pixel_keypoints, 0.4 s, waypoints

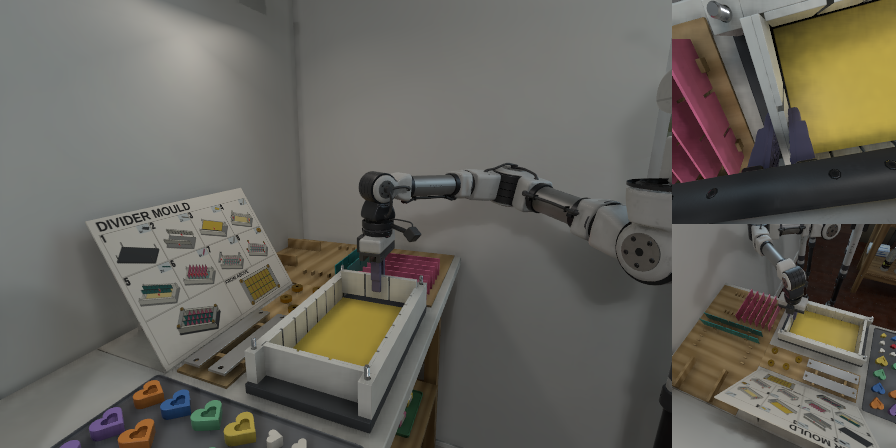R 96 139 837, 3 97 24, -41 23 -88, 11. Base. Camera 397, -3 -97 -24

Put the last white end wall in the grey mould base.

R541524504542596498539602510
